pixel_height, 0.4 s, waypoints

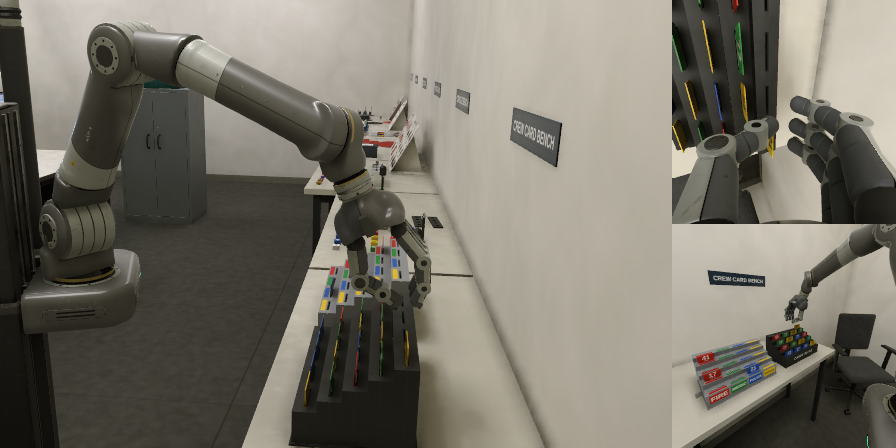R 117 351 909, 45 89 -4, 89 -45 -7, 12, tips 0 -19 175, 30 16 178, 0 16 178, -30 16 178. Base. Camera 567, 1 26 97, 100 -2 0

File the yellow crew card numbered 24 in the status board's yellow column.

R406318196500500500501t500500500i500500500m500500500r500500500 B500500500
